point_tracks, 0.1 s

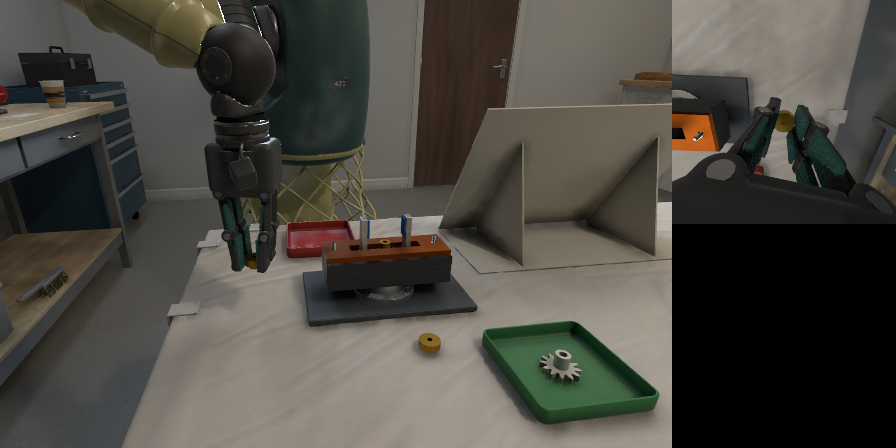R -110 37 539, 1 93 37, -99 -3 11, 21. Base. Camera 334, -1 -93 -37
0: (244.4, 162.0, 0.494)
1: (267.5, 251.1, 0.537)
2: (238.0, 249.9, 0.541)
base: (0.000, 0.000, 0.000)

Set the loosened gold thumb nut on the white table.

0: (238.9, 178.5, 0.497)
1: (258.3, 266.3, 0.539)
2: (237.3, 263.6, 0.546)
